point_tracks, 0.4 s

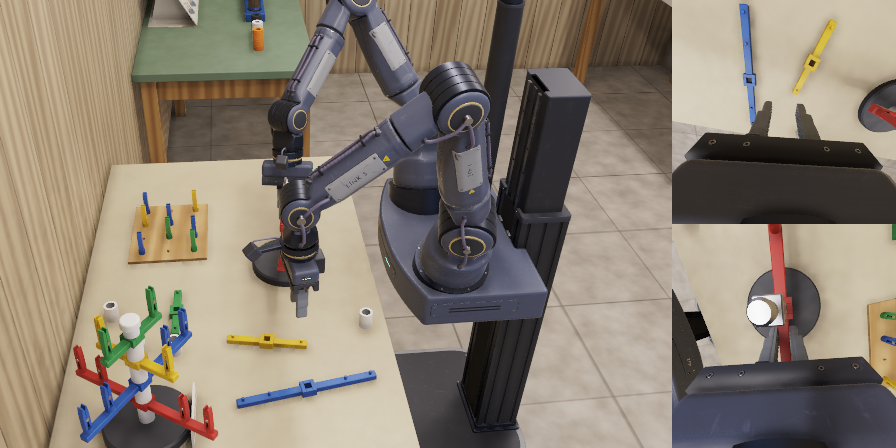R -111 -23 1652, -3 94 34, -100 -3 -1, 15. L -70 149 1360, -3 81 59, -28 -57 77, 34. Base. Camera 1071, 3 -81 -59
0: (286.7, 161.9, 1.611)
1: (293.9, 213.1, 1.652)
2: (278.6, 212.6, 1.652)
10: (298.1, 252.1, 1.290)
11: (294.5, 293.1, 1.381)
12: (301.2, 311.9, 1.340)
base: (0.000, 0.000, 0.000)

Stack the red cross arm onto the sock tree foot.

0: (287.2, 177.9, 1.636)
1: (291.1, 227.8, 1.677)
2: (282.2, 227.5, 1.677)
10: (298.1, 252.1, 1.290)
11: (294.5, 293.0, 1.381)
12: (301.3, 311.9, 1.340)
